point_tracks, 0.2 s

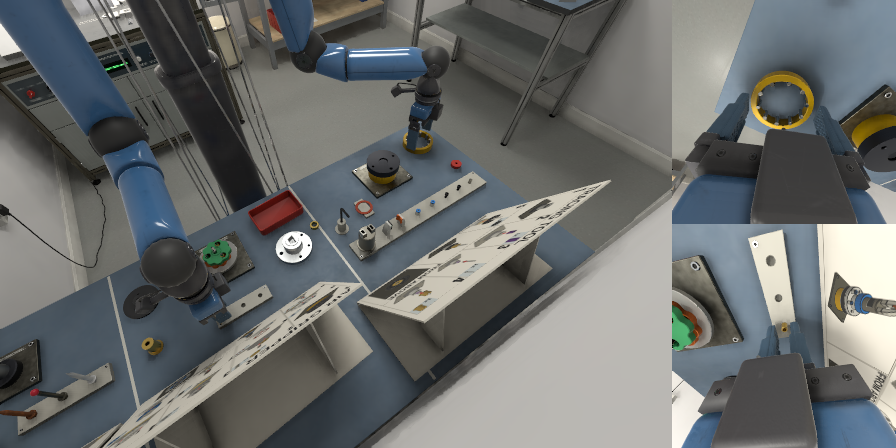R -246 186 666, 5 56 82, 54 68 -50, 19. L 255 -271 953, 6 57 82, -56 70 -44, 94. Base. Camera 680, -5 -57 -82
0: (196.4, 287.8, 0.567)
1: (216.6, 302.6, 0.675)
2: (223.2, 317.5, 0.656)
10: (425.5, 99.4, 0.855)
11: (409.9, 145.3, 0.928)
12: (426.4, 124.0, 0.979)
base: (0.000, 0.000, 0.000)

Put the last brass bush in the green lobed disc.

0: (196.6, 288.0, 0.568)
1: (216.8, 302.7, 0.676)
2: (223.3, 317.6, 0.657)
